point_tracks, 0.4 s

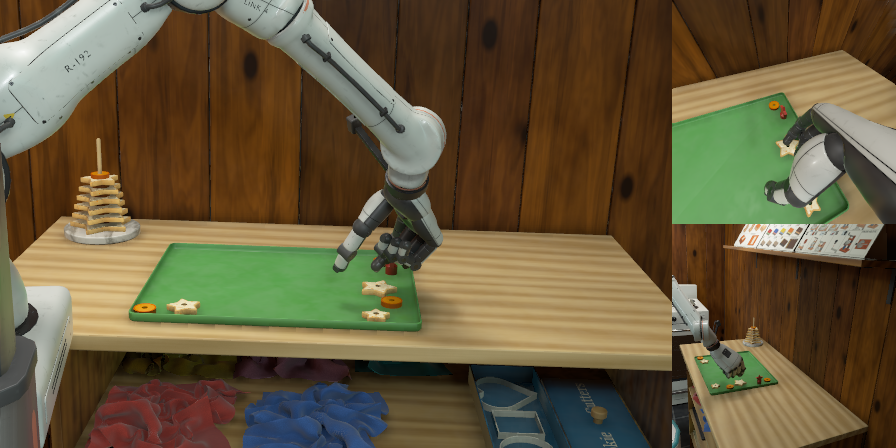R 44 64 1504, -54 75 39, 62 4 78, 50, tips 22 16 176, 21 115 177, 9 62 105, -14 57 94, -31 55 84. Base. Camera 573, 3 -96 -29
0: (402.2, 206.9, 1.457)
1: (348.2, 261.0, 1.476)
2: (373.7, 261.4, 1.531)
3: (0.022, 0.016, 0.176)
4: (0.021, 0.115, 0.177)
5: (0.009, 0.062, 0.105)
6: (-0.014, 0.057, 0.094)
7: (-0.031, 0.055, 0.084)
base: (0.000, 0.000, 0.000)

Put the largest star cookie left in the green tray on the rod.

0: (399.1, 210.4, 1.480)
1: (361.3, 272.4, 1.507)
2: (379.9, 268.7, 1.547)
3: (0.022, 0.028, 0.162)
4: (0.023, 0.101, 0.157)
6: (-0.014, 0.057, 0.093)
7: (-0.030, 0.056, 0.084)
